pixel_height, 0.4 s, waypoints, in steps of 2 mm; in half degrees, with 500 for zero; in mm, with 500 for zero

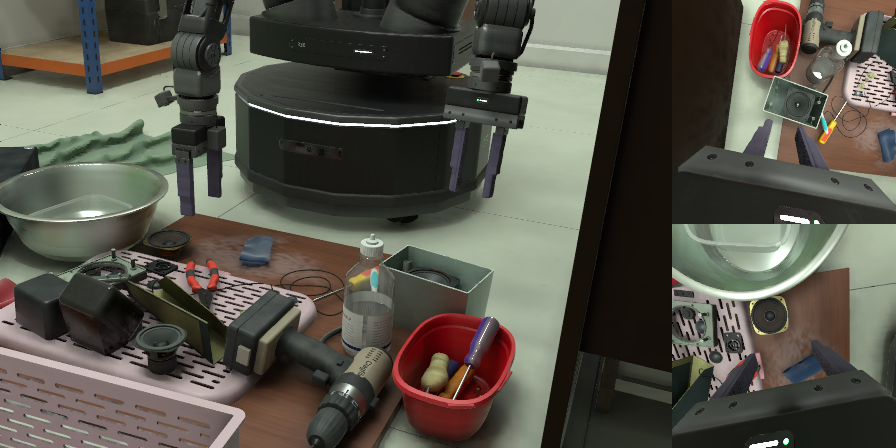R -225 491 1245, 0 100 -1, 32 1 95, 91. L 220 381 1057, -10 98 -18, -89 0 46, 40. Camera 615, 1 39 92, 100 -3 0

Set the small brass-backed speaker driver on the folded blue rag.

R163198061500503500500 L471185117
